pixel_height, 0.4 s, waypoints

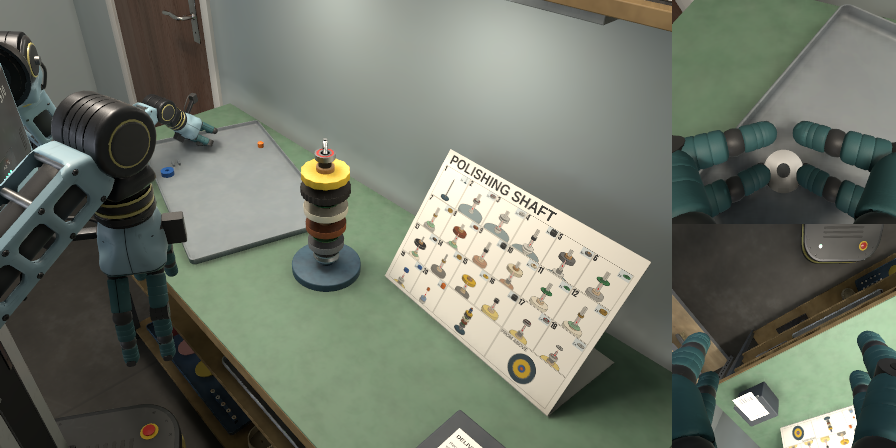R -209 459 451, 0 100 0, -20 0 98, 112, tips 19 -66 131, 19 66 131, -19 66 131, -19 -66 131. L -388 797 1484, 34 71 62, 87 0 -49, 10, tips 19 13 108, 19 -12 107, -19 -18 109, -19 17 109. Base. Camera 812, 0 60 80, 100 0 0

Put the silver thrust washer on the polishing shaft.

R152305353500500500500 L204133025500500500497t500499499i500502499m500506497r500495497 B500500500
